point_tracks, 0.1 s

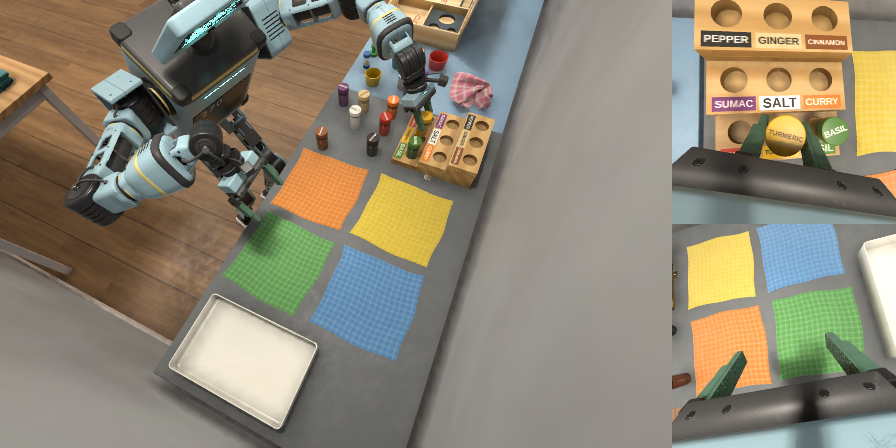R -180 -65 850, 49 56 67, -40 83 -39, 110. L 295 -334 1073, 40 65 65, -63 71 -32, 41. Base. Camera 927, -4 -45 -89
0: (233.8, 166.8, 0.770)
1: (277.9, 178.6, 0.875)
2: (253.5, 218.4, 0.824)
10: (416.0, 87.8, 0.995)
11: (419.7, 127.0, 1.063)
12: (429.8, 115.7, 1.082)
base: (0.000, 0.000, 0.000)

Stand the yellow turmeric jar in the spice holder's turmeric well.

0: (233.7, 166.9, 0.770)
1: (277.7, 178.6, 0.875)
2: (253.3, 218.4, 0.824)
10: (415.2, 91.3, 1.006)
11: (419.7, 129.1, 1.075)
12: (428.2, 119.5, 1.092)
